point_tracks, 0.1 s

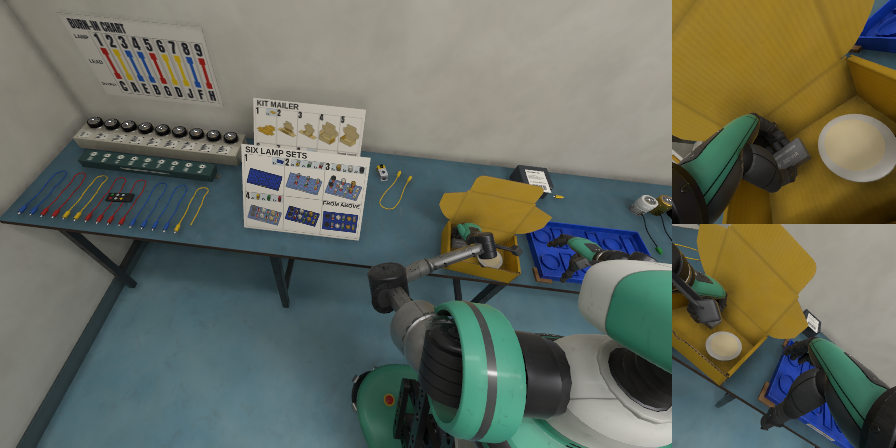R 662 110 919, -4 50 86, 6 -86 51, 96, tips 15 -10 124, 21 103 125, 4 103 125, -13 104 121, -28 102 103. L 457 71 1096, -2 49 87, -21 85 -48, 31, tips 15 -24 124, 21 -69 126, 4 -69 125, -12 -69 121, -28 -65 109. Base. Camera 1746, 5 -57 -82
0: (587.4, 241.9, 0.816)
1: (563.3, 278.6, 0.890)
2: (551.5, 242.7, 0.948)
3: (0.015, -0.010, 0.124)
4: (0.021, 0.103, 0.125)
5: (0.004, 0.103, 0.125)
6: (-0.013, 0.104, 0.121)
7: (-0.028, 0.102, 0.103)
10: (478.2, 226.8, 0.991)
11: (463.6, 249.3, 1.083)
12: (463.8, 236.8, 1.108)
13: (0.015, -0.024, 0.124)
14: (0.021, -0.069, 0.126)
15: (0.004, -0.069, 0.125)
16: (-0.012, -0.069, 0.121)
17: (-0.028, -0.065, 0.109)
base: (0.000, 0.000, 0.000)

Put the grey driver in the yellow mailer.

3: (0.015, -0.009, 0.123)
4: (0.021, 0.104, 0.125)
7: (-0.028, 0.102, 0.104)
10: (477.7, 227.8, 0.995)
11: (463.3, 248.3, 1.091)
12: (463.4, 239.4, 1.108)
13: (0.015, -0.043, 0.119)
14: (0.021, -0.059, 0.123)
15: (0.004, -0.064, 0.123)
16: (-0.012, -0.068, 0.121)
